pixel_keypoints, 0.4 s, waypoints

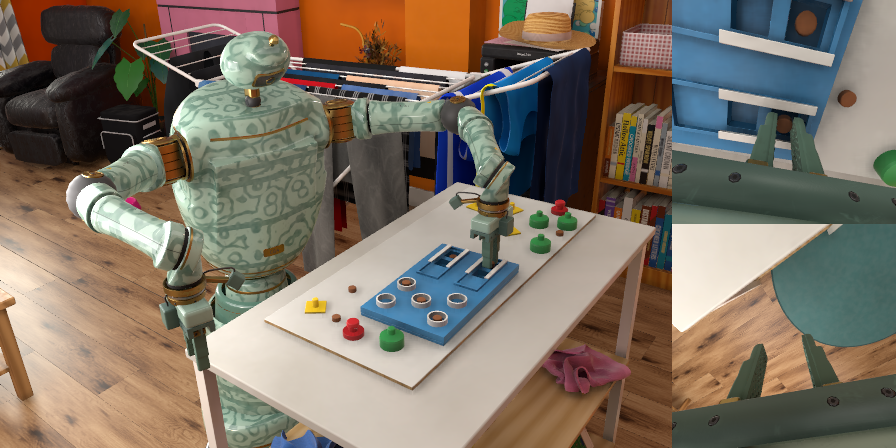R -238 227 1141, 6 90 43, 50 34 -80, 41. L 351 82 1504, 6 90 43, 64 -36 67, 17. Base. Camera 786, -6 -90 -43

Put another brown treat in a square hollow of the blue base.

R351606500 L654480500655547498649556501 B500500500
